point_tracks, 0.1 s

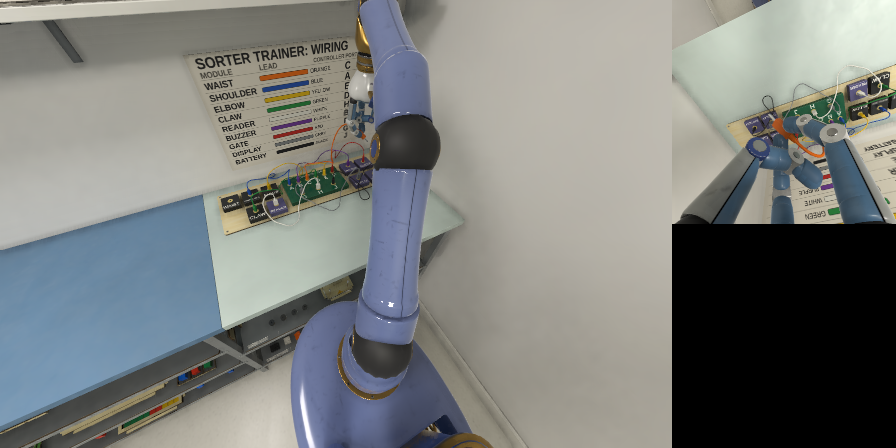R 70 -258 623, -3 62 78, -91 -34 24, 18, tips 0 28 99, 12 1 144, -11 2 144. Base. Camera 654, 0 -64 -77
0: (366.4, 82.0, 0.529)
1: (366.8, 131.8, 0.618)
2: (354.0, 128.5, 0.627)
3: (0.000, 0.028, 0.099)
4: (0.012, 0.001, 0.144)
5: (-0.011, 0.002, 0.144)
base: (0.000, 0.000, 0.000)

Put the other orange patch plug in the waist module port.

0: (353.8, 79.0, 0.506)
1: (346.7, 128.7, 0.602)
2: (339.4, 125.0, 0.606)
4: (-0.002, 0.000, 0.138)
5: (0.002, -0.001, 0.137)
